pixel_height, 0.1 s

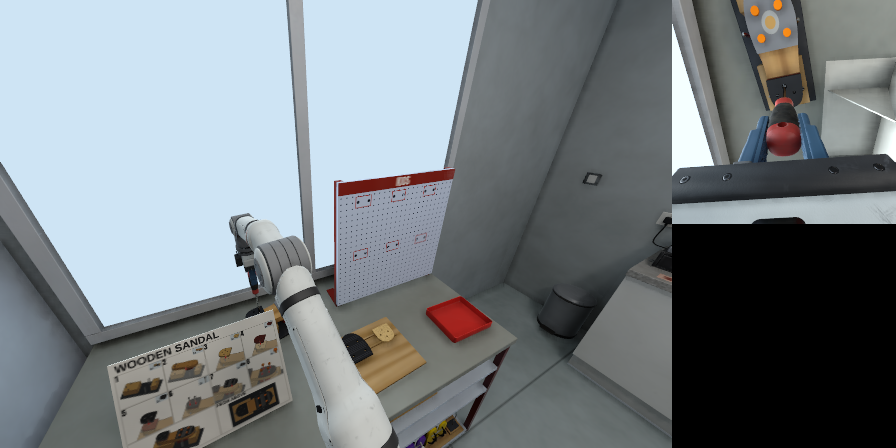R -311 552 676, -1 100 1, 48 1 -88, 31. Base. Camera 843, 0 43 90, 100 0 0

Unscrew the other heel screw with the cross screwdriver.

R252278287500492500491
